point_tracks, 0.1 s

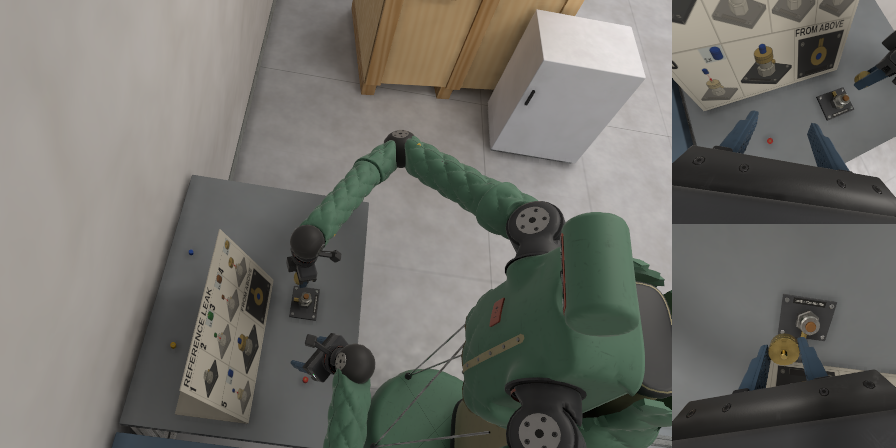R -100 152 1580, -13 51 85, 27 84 -47, 39. L -75 324 1387, -57 7 82, 61 -63 48, 70. Camera 2388, 13 -51 -85
0: (303.5, 256.6, 1.478)
1: (297.6, 266.8, 1.594)
2: (302.5, 285.0, 1.566)
10: (331.9, 357.7, 1.289)
11: (316.3, 338.5, 1.408)
12: (293.7, 364.9, 1.366)

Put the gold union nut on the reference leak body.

0: (309.5, 269.3, 1.473)
1: (302.8, 280.3, 1.585)
2: (308.2, 295.3, 1.563)
10: (331.8, 357.8, 1.289)
11: (316.2, 338.5, 1.408)
12: (293.5, 365.0, 1.366)
